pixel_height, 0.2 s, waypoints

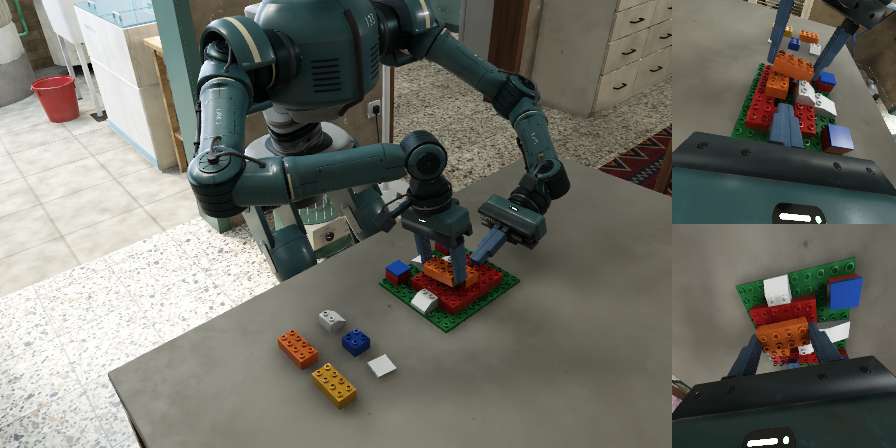R 154 564 696, 20 98 -6, -60 17 78, 62. L 226 586 745, -71 41 -57, -62 1 78, 0. Base. Camera 626, -2 56 83, 100 4 0

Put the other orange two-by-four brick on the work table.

R443266062500500500490 L477261031502500499500
